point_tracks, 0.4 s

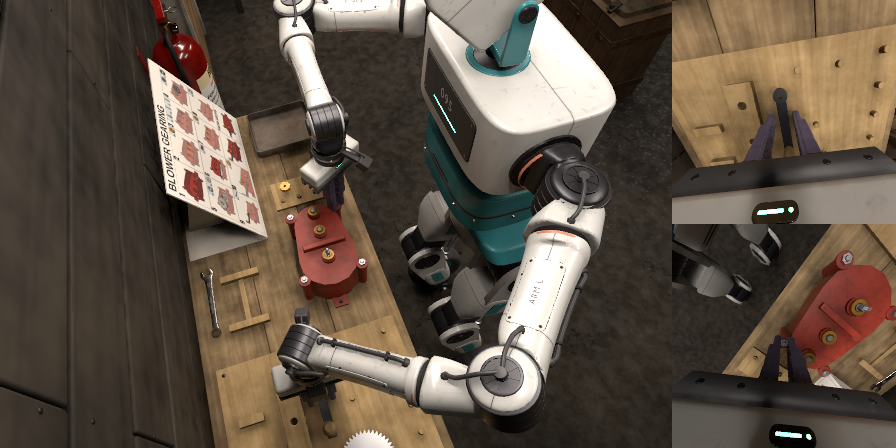R -1 -50 1103, 7 53 85, -68 65 -35, 12. L -30 339 952, 9 57 82, 95 -28 9, 32. Base. Camera 1824, -7 -53 -85
0: (330.3, 168.3, 1.002)
1: (339.2, 196.6, 1.109)
2: (329.6, 205.5, 1.098)
10: (312.2, 375.8, 0.854)
11: (332.6, 390.6, 0.955)
12: (307.2, 399.0, 0.950)
base: (0.000, 0.000, 0.000)

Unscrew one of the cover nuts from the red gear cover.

0: (330.2, 168.3, 1.002)
1: (335.8, 197.5, 1.108)
2: (332.9, 204.6, 1.099)
10: (310.9, 372.0, 0.835)
11: (331.9, 388.2, 0.935)
12: (305.7, 395.8, 0.931)
